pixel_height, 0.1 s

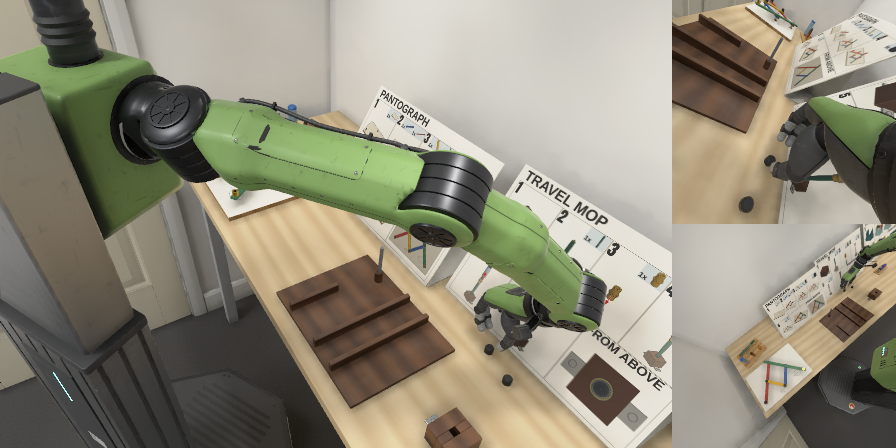R 285 702 537, 0 100 0, -36 0 93, 32, tips 15 23 124, 24 70 125, 7 70 125, -10 40 66. Base. Camera 755, 0 64 77, 100 0 0

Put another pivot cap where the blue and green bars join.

R492335048500500500501i500499500m500501501r500500500 B500500500
